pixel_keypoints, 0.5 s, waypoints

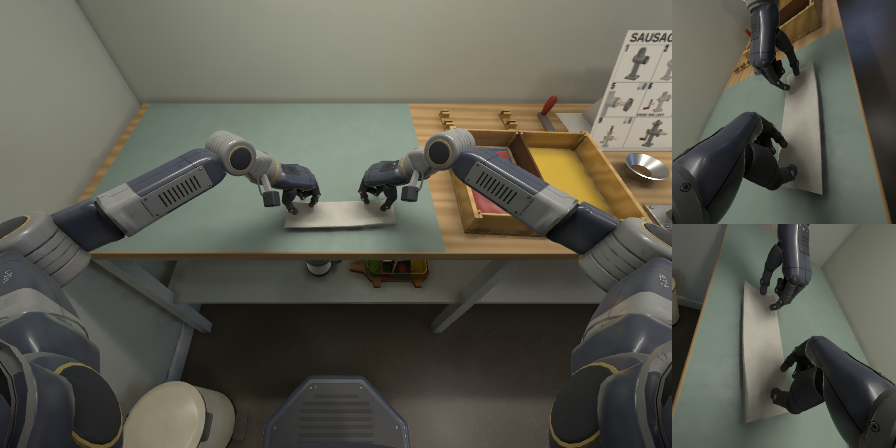R 97 -52 703, 0 57 82, -87 -41 28, 17, tips 15 25 124, 15 69 125, 6 44 74, -10 40 66, -22 39 59. L -80 -43 695, 0 57 82, -87 41 -29, 17, tips 15 -24 124, 15 -69 125, 6 -44 75, -10 -40 66, -22 -39 59. Base. Head 0 55. Camera 1433, 0 -57 -82

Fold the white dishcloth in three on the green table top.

R544420512546477509529466511t500500500i500499500m500500499r500500500l501500499 L463424514461480512473471512t500500500i500501500m500500500r500500500l500499499 B500500500
